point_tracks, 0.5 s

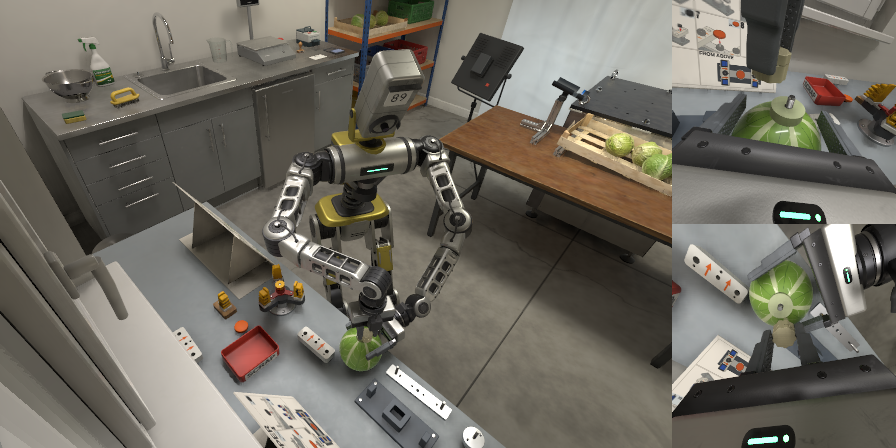R 85 295 989, -4 76 65, 97 -13 20, 31. L 68 334 1048, -87 42 -28, -49 -58 65, 100. Base. Camera 1041, 4 -76 -65
0: (370.8, 304.9, 0.910)
1: (357.2, 333.7, 0.983)
2: (375.1, 330.2, 0.994)
10: (392.9, 318.8, 1.081)
11: (348.0, 323.4, 1.087)
12: (370.0, 356.3, 1.010)
base: (0.000, 0.000, 0.000)

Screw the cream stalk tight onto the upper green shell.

0: (370.7, 304.9, 0.910)
1: (362.7, 332.6, 0.987)
2: (369.7, 331.2, 0.991)
10: (392.2, 321.1, 1.089)
11: (347.6, 325.6, 1.095)
12: (369.4, 358.4, 1.017)
